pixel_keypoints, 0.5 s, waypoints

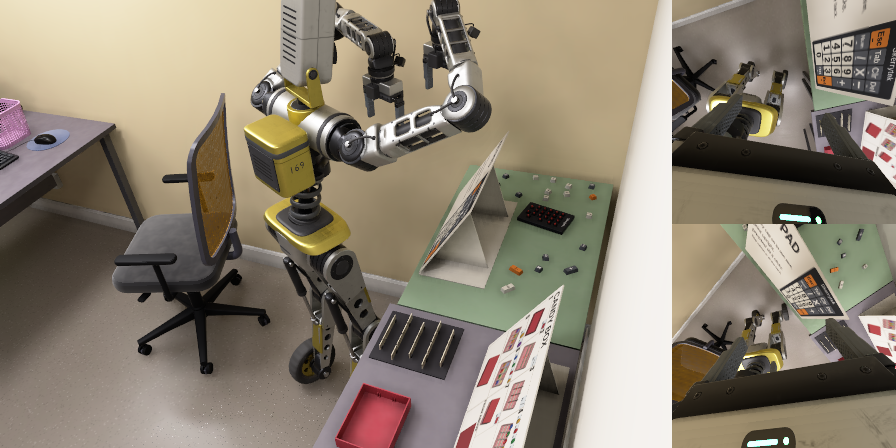R 286 -350 1539, 12 78 61, 60 43 -67, 110. L 135 -287 1612, 12 78 61, 60 43 -67, 110. Base. Camera 1197, -12 -78 -61

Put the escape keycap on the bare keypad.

R606233499589289499625310499 L544281499564353499533332499 B555502547
